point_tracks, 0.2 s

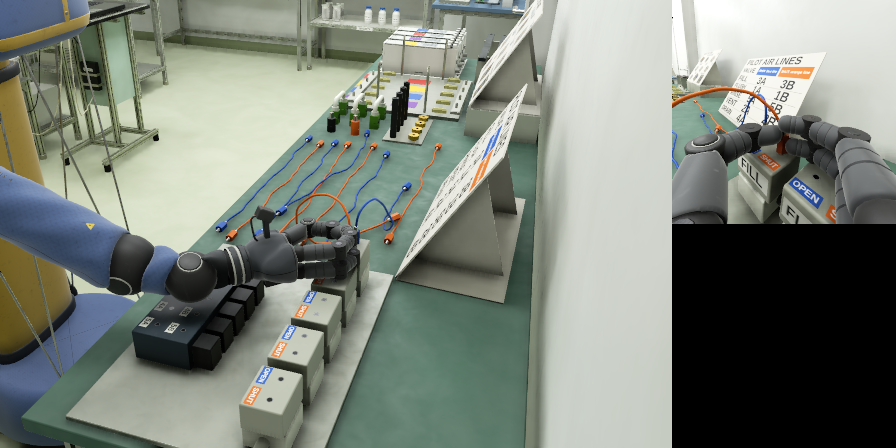R 24 21 989, 91 -21 36, 42 41 -81, 0, tips 0 -14 160, 15 2 159, -15 13 161. Camera 622, 2 -87 -49
0: (280.9, 253.2, 0.946)
1: (347.1, 233.5, 0.997)
2: (352.5, 238.7, 0.981)
3: (0.000, -0.014, 0.160)
4: (0.015, 0.002, 0.159)
5: (-0.015, 0.013, 0.161)

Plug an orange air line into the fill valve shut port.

0: (281.0, 259.7, 0.952)
1: (346.9, 240.2, 1.004)
2: (352.2, 245.5, 0.988)
3: (0.000, 0.005, 0.146)
4: (0.015, -0.009, 0.151)
5: (-0.015, -0.005, 0.151)
